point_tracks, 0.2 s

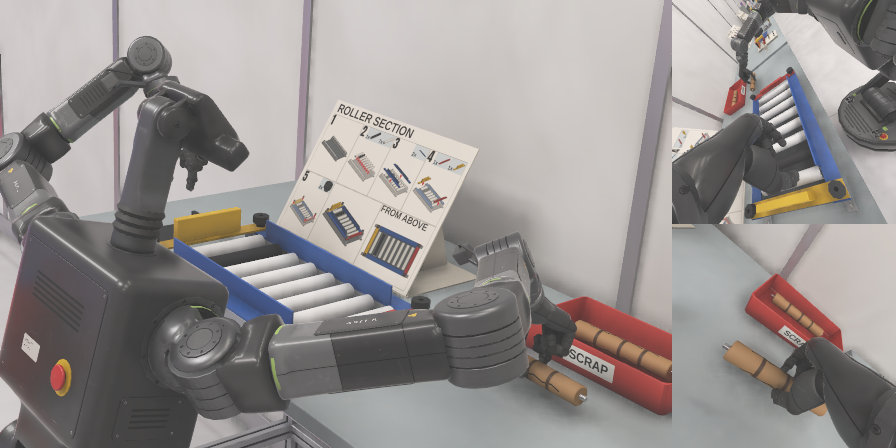R 297 215 1635, -6 94 34, 80 -15 58, 14, tips 15 27 124, 16 68 125, 6 44 68, -10 41 61, -20 40 55. L -277 -80 1909, -6 94 34, -73 -27 63, 26, tips 15 -18 125, 15 -75 126, 6 -43 74, -10 -40 66, -21 -39 60. Base. Camera 1598, 6 -94 -33
0: (541.2, 292.2, 1.594)
1: (523.4, 367.4, 1.625)
2: (538.7, 362.3, 1.644)
3: (0.015, 0.027, 0.124)
4: (0.016, 0.068, 0.125)
5: (0.006, 0.044, 0.068)
6: (-0.010, 0.041, 0.061)
7: (-0.020, 0.040, 0.055)
10: (179.4, 112.1, 1.868)
11: (170.4, 174.9, 1.923)
12: (187.0, 181.3, 1.894)
13: (0.015, -0.018, 0.125)
14: (0.015, -0.075, 0.126)
15: (0.006, -0.043, 0.074)
16: (-0.010, -0.040, 0.066)
17: (-0.021, -0.039, 0.060)
base: (0.000, 0.000, 0.000)

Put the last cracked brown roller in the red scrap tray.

0: (543.3, 273.7, 1.585)
1: (528.4, 348.7, 1.619)
2: (537.8, 345.8, 1.631)
3: (0.016, 0.041, 0.121)
4: (0.017, 0.054, 0.121)
5: (0.006, 0.044, 0.066)
6: (-0.010, 0.041, 0.058)
7: (-0.021, 0.040, 0.053)
10: (179.3, 112.3, 1.868)
11: (170.3, 175.0, 1.924)
12: (187.0, 181.5, 1.895)
15: (0.006, -0.044, 0.074)
16: (-0.010, -0.041, 0.066)
17: (-0.021, -0.039, 0.059)
